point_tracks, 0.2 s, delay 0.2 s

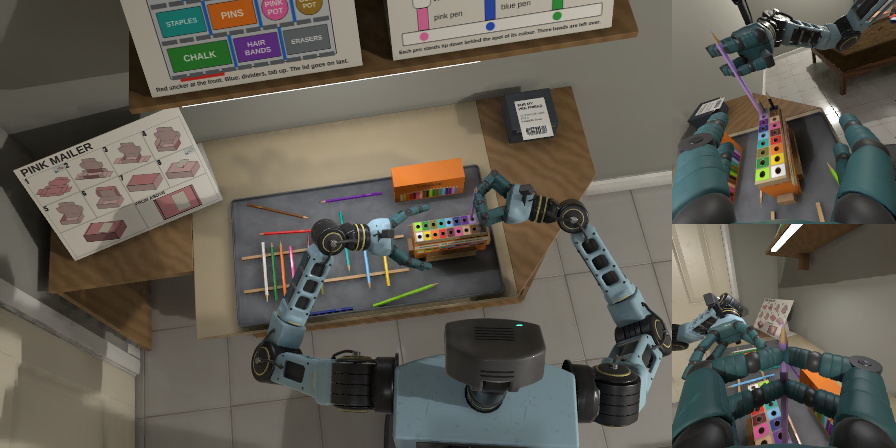R 297 -64 1604, -96 -21 20, 27 -90 35, 0, tips 19 -7 108, 19 7 108, -19 7 108, -19 -7 108. L 194 31 1637, 96 1 29, 2 99 -10, 112, tips 19 66 131, 19 -66 131, -19 -66 131, -19 66 131. Base. Camera 1729, -10 -38 -92
0: (524.0, 205.2, 1.581)
1: (468.4, 198.0, 1.601)
2: (470.3, 190.0, 1.608)
3: (0.019, -0.007, 0.108)
4: (0.019, 0.007, 0.108)
5: (-0.019, 0.007, 0.108)
6: (-0.019, -0.007, 0.108)
10: (371.0, 236.3, 1.602)
11: (421.9, 265.8, 1.631)
12: (420.1, 207.6, 1.644)
13: (0.019, 0.066, 0.131)
14: (0.019, -0.066, 0.131)
15: (-0.019, -0.066, 0.131)
16: (-0.019, 0.066, 0.131)
base: (0.000, 0.000, 0.000)

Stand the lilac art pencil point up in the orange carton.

0: (525.3, 206.0, 1.587)
1: (469.9, 198.8, 1.607)
2: (471.8, 190.8, 1.614)
3: (0.019, -0.002, 0.104)
4: (0.019, -0.001, 0.102)
5: (-0.019, -0.002, 0.101)
6: (-0.019, 0.001, 0.101)
10: (371.1, 236.3, 1.602)
11: (422.0, 265.7, 1.631)
12: (420.2, 207.7, 1.644)
13: (0.019, 0.065, 0.131)
16: (-0.019, 0.065, 0.131)
